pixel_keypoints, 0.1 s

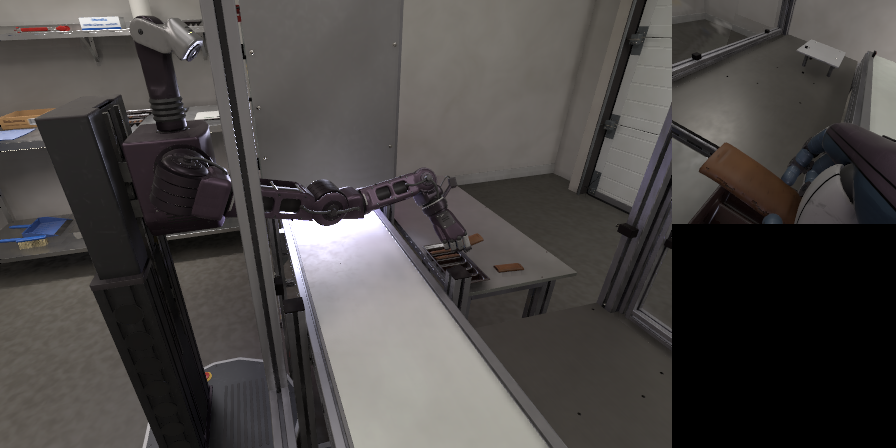R 325 61 979, 40 70 59, 29 51 -81, 17, tips 14 16 90, 15 54 92, 5 37 57, -8 35 51, -18 33 46. Camera 601, -3 -88 -47

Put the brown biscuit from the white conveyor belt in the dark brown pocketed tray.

R612494510619537506625547512t500501499i500497500m500500500r500500499l500500500
